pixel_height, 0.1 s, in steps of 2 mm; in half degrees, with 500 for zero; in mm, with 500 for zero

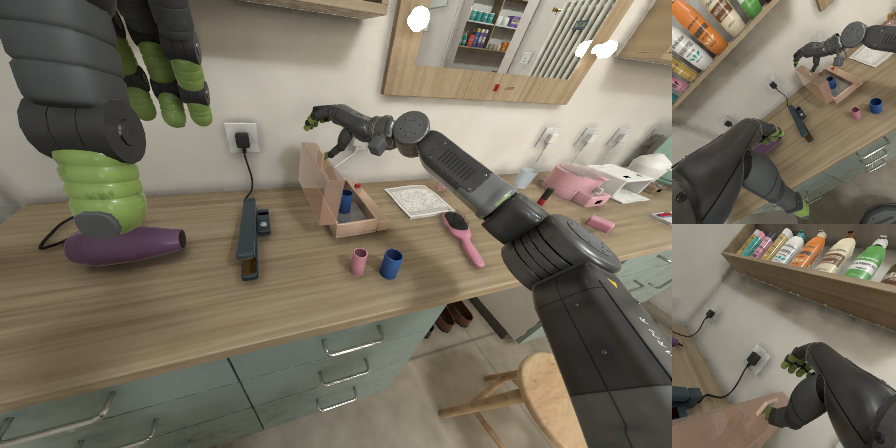R -27 182 558, -62 69 37, -59 -73 36, 62, tips 16 9 125, 21 87 125, 4 87 125, -12 87 122, -27 88 110. L -81 40 114, 0 100 0, 28 0 -96, 96, tips 15 12 123, 21 -106 124, 4 -106 125, -13 -107 122, -28 -104 102. Camera 1178, 5 62 79, 100 -9 0

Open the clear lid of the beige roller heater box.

R326142499493507495502t500498500i500500500m500499500r500500500l499502499 L163132569500500500500
